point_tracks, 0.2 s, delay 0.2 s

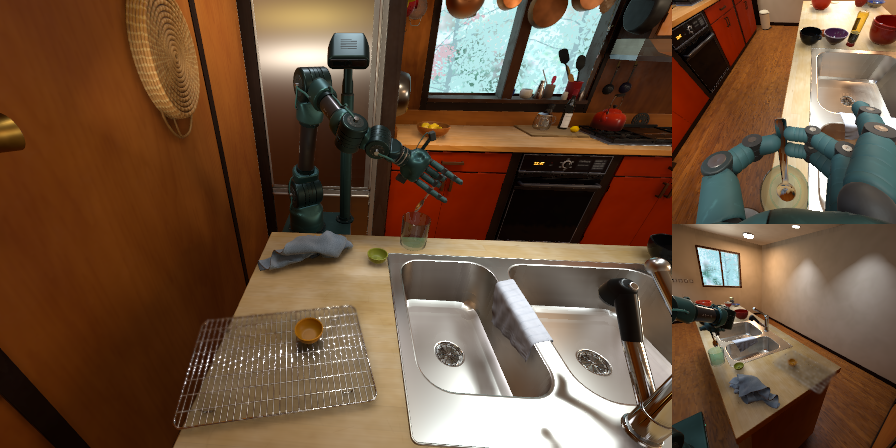R 335 -143 964, 85 39 34, 9 53 -85, 3, tips 0 -13 128, 35 82 143, 12 8 130, -12 8 130, -35 82 143. Camera 1552, 0 -85 -52
0: (410.4, 161.4, 0.923)
1: (437.8, 177.2, 0.973)
2: (440.6, 180.1, 0.954)
3: (0.000, -0.013, 0.128)
4: (0.035, 0.082, 0.143)
5: (0.012, 0.008, 0.130)
6: (-0.012, 0.008, 0.130)
7: (-0.035, 0.082, 0.143)

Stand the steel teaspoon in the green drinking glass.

0: (411.7, 161.5, 0.925)
1: (439.1, 177.0, 0.975)
2: (441.7, 179.5, 0.958)
3: (0.000, -0.011, 0.126)
5: (0.012, 0.005, 0.129)
6: (-0.012, 0.007, 0.130)
